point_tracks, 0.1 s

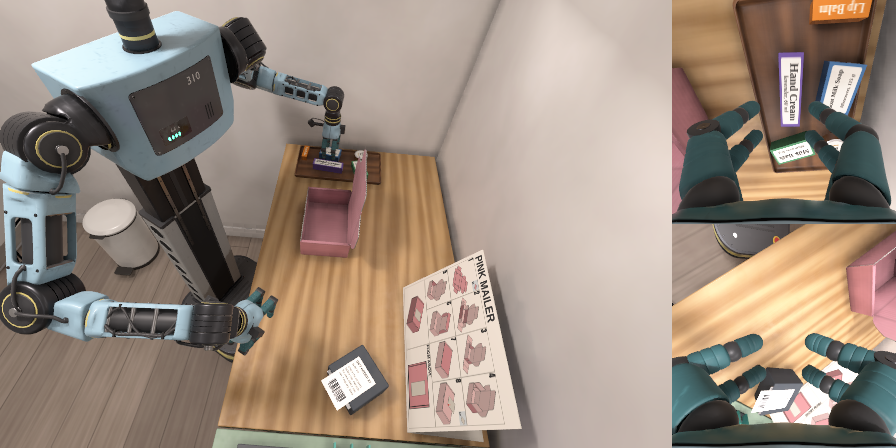R -182 231 776, 16 26 95, 50 -86 15, 36, tips 19 -26 111, 19 26 111, -19 26 110, -19 -26 111. L -22 -291 1282, -7 62 78, 19 -76 62, 50, tips 19 33 131, 19 -33 131, -19 -33 131, -19 33 131. Base. Camera 950, 6 -61 -79
0: (236.9, 320.4, 0.662)
1: (253.2, 329.6, 0.772)
2: (265.7, 308.5, 0.780)
3: (0.019, -0.026, 0.111)
4: (0.019, 0.026, 0.111)
5: (-0.019, 0.026, 0.110)
6: (-0.019, -0.026, 0.111)
10: (331.3, 123.7, 1.187)
11: (331.3, 144.2, 1.303)
12: (327.8, 155.2, 1.260)
13: (0.019, 0.033, 0.131)
14: (0.019, -0.033, 0.131)
15: (-0.019, -0.033, 0.131)
16: (-0.019, 0.033, 0.131)
base: (0.000, 0.000, 0.000)

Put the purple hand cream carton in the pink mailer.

0: (236.8, 320.4, 0.662)
1: (253.2, 329.5, 0.772)
2: (265.6, 308.5, 0.781)
3: (0.019, -0.027, 0.110)
4: (0.019, 0.026, 0.110)
5: (-0.019, 0.025, 0.110)
6: (-0.019, -0.027, 0.110)
10: (330.9, 122.6, 1.194)
11: (331.0, 142.9, 1.310)
12: (327.6, 154.0, 1.268)
